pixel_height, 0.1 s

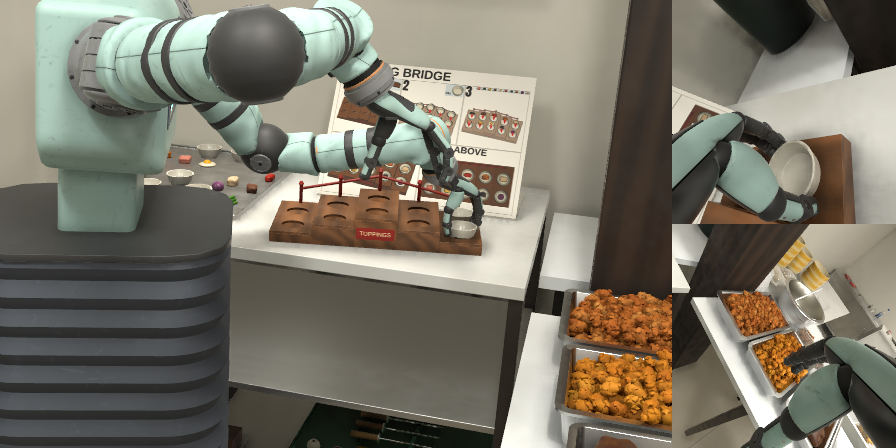R 103 357 1218, 0 100 0, 100 0 8, 81, tips 13 -10 103, 18 89 104, 3 89 105. L 258 604 1721, 0 100 0, -81 0 -59, 49, tips 13 -7 104, 18 -70 106, 4 -69 105. Base. Camera 641, 1 33 94, 100 -4 0

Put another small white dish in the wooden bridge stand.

R403172284500500500500 L460227037500500500505t500503500i500498500m500498500 B500500500
